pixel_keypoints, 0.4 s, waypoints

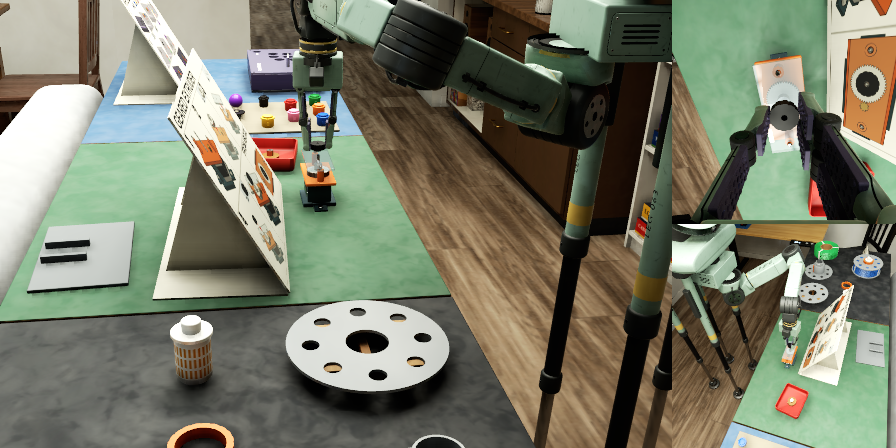R -32 -153 1362, -1 91 42, -100 -2 1, 25. Base. Camera 549, 1 -91 -41

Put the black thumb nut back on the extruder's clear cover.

R482276503494376503472376502 B500500500
